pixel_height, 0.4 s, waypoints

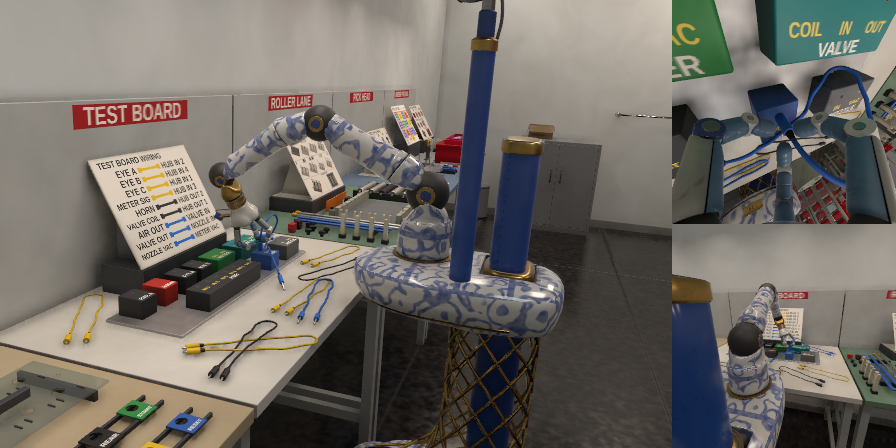R -210 513 1730, 39 86 31, 67 -50 54, 22, tips 0 -19 132, 17 10 131, -17 10 132. Base. Camera 597, 1 25 97, 100 -5 0

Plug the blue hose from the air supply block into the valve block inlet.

R258239093500500500510t500495500i504502501m495502500 B500500500
